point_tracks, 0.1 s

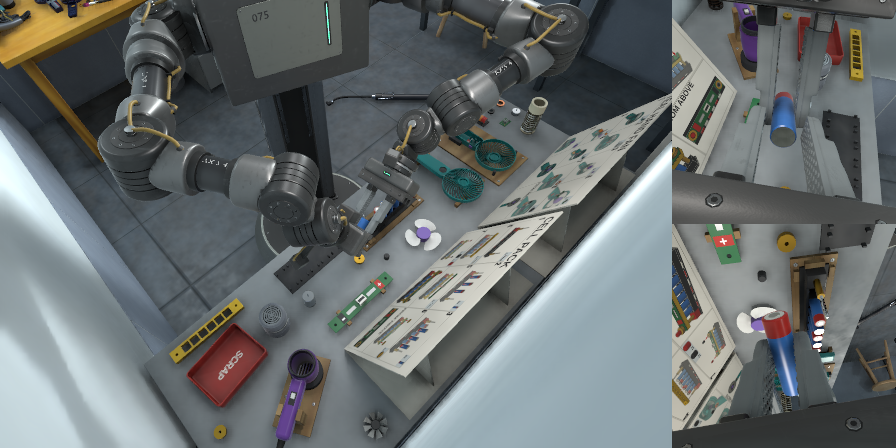R 40 20 843, 38 11 92, -77 -52 37, 17. L 56 -3 845, -51 85 11, -72 -50 49, 30. Base. Camera 924, -6 -52 -85
0: (332.2, 227.3, 0.733)
1: (362.2, 237.8, 0.836)
2: (347.9, 228.2, 0.850)
10: (394.2, 170.3, 0.831)
11: (353.6, 215.5, 0.857)
12: (372.0, 227.7, 0.833)
base: (0.000, 0.000, 0.000)

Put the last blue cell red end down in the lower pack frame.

0: (332.2, 227.2, 0.733)
1: (358.8, 235.6, 0.840)
2: (351.1, 230.3, 0.847)
10: (394.2, 170.2, 0.831)
11: (359.0, 219.0, 0.849)
12: (366.4, 223.9, 0.840)
